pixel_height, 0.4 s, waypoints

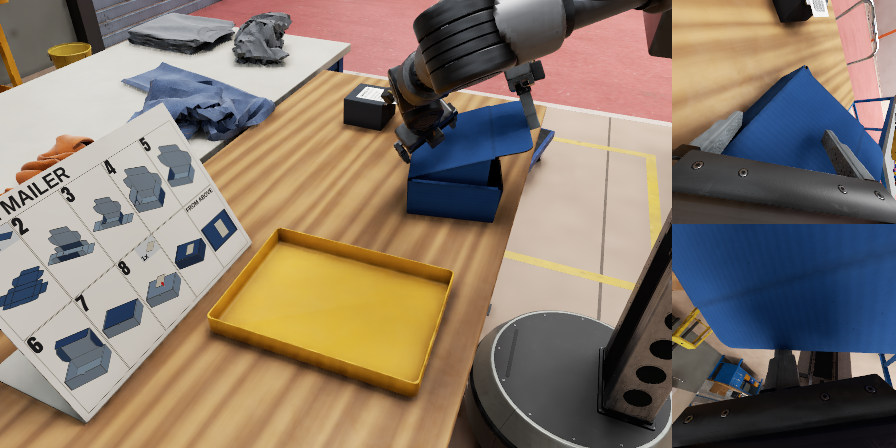R 398 466 962, 33 81 -49, 35 38 86, 0. L 199 529 1005, 25 70 66, 79 -55 28, 110. Base. Camera 635, 0 60 80, 100 0 0

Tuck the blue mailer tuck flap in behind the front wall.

R520136134504500520500 L430139107500501498500
